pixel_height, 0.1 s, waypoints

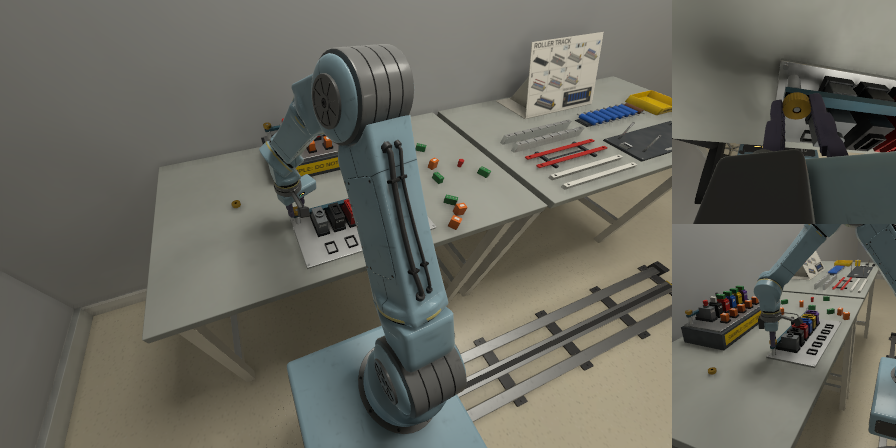R -123 551 508, 0 100 0, 74 0 67, 26. Base. Head -20 50. Camera 616, 0 77 64, 100 0 0

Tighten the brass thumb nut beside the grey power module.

R291210065501532500474
